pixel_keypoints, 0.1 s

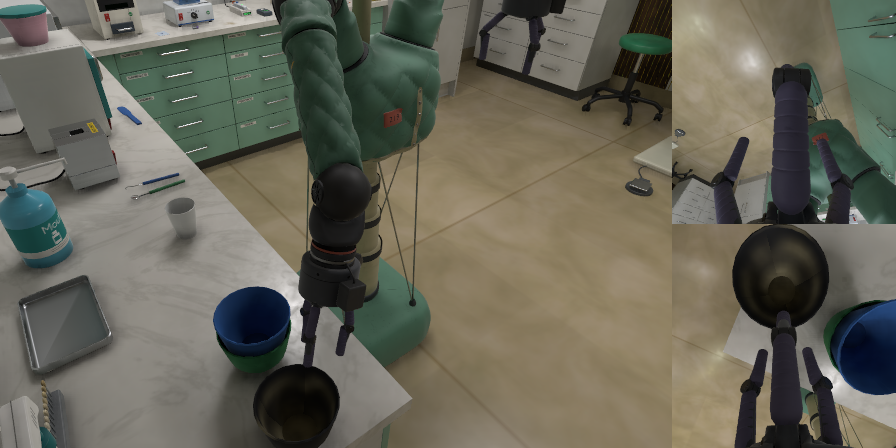R -26 185 684, -14 93 33, -98 -9 -16, 54. L 341 -310 878, 0 79 61, -81 36 -46, 102. Camera 682, 0 -79 -61

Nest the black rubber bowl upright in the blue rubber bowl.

R492575502506683500457680501 L690159500654269500693251500
